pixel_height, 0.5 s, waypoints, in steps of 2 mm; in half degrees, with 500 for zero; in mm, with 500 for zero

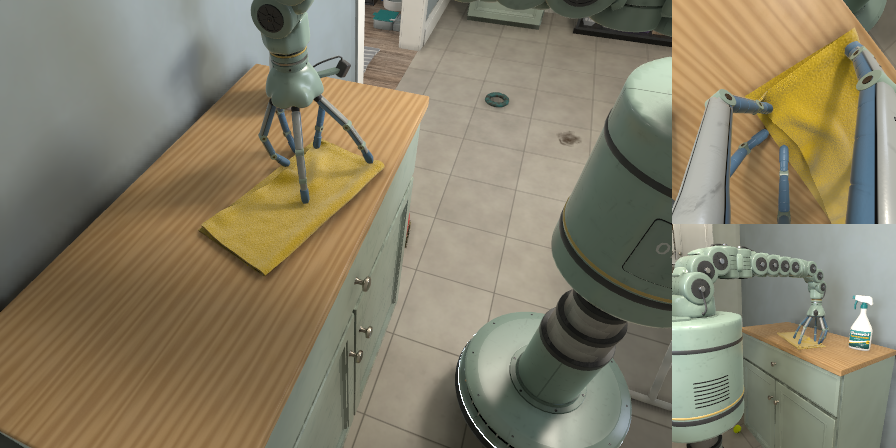R -74 561 697, 4 100 4, -54 6 -84, 119, tips 0 -37 190, 120 -39 179, 72 99 180, -22 30 191, -30 -10 191. Camera 1484, -2 74 68, 100 3 0

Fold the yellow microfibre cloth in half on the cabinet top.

R305155461500500499511t500487501i501500500m501503499r500500501
